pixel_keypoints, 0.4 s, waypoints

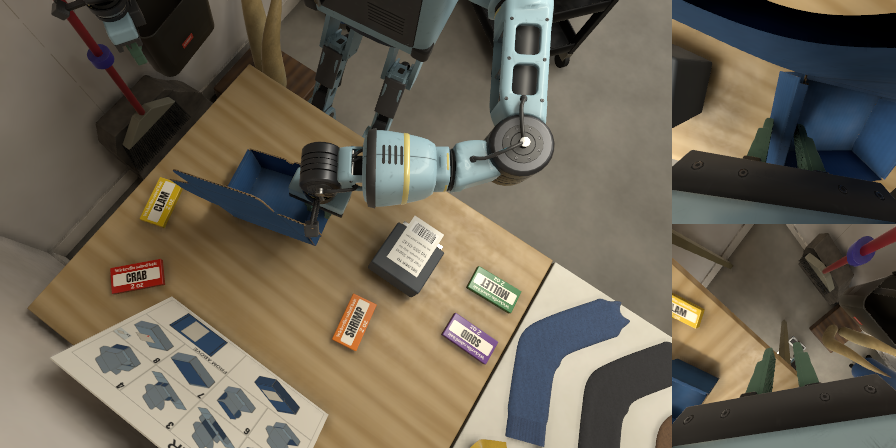R -418 -362 903, -4 28 96, -42 -87 24, 26. L -35 -32 909, -5 28 96, -92 -39 7, 30. Base. Camera 1766, 4 -28 -96

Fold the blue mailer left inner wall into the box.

R276178500 L485450517475473515493485515 B500500500
